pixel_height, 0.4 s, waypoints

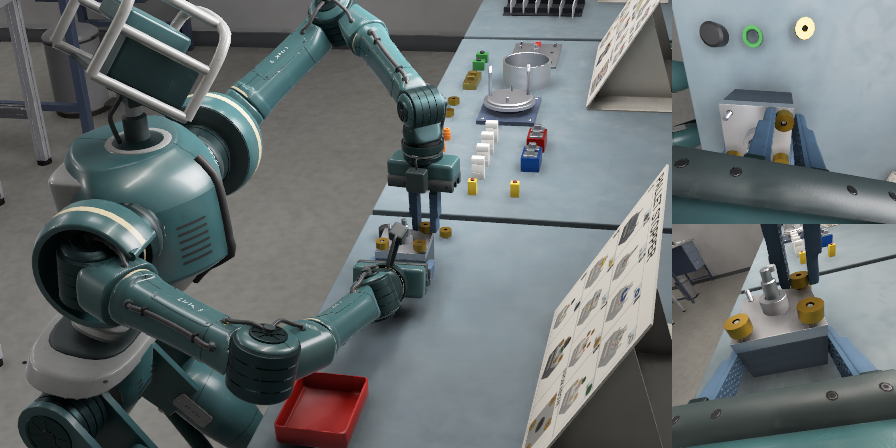R 46 917 1609, 22 29 93, 97 0 -23, 84. L 91 869 1662, 0 100 0, 92 0 -39, 20. Base. Camera 943, -3 46 89, 100 7 0

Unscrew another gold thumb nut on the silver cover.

R401264027500501500490 L424222074500393500480 B500500500
